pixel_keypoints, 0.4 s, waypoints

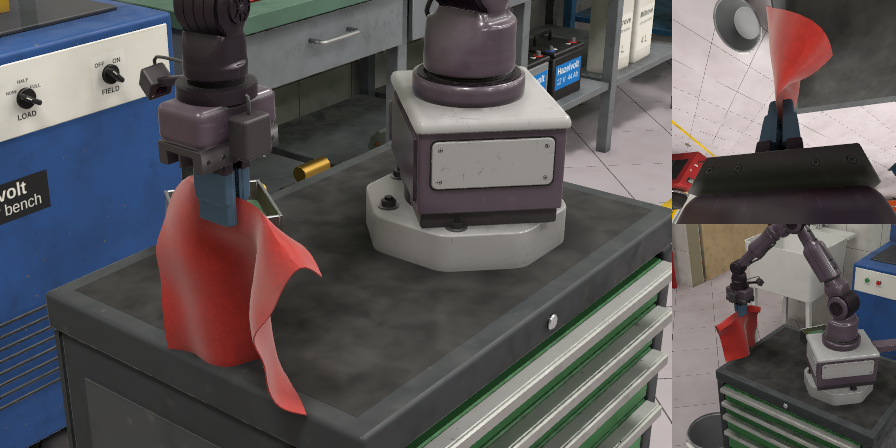R -100 -15 996, 1 91 40, 63 -32 71, 3. Camera 1426, -1 -91 -40

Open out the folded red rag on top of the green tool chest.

R380279500376480498398466502
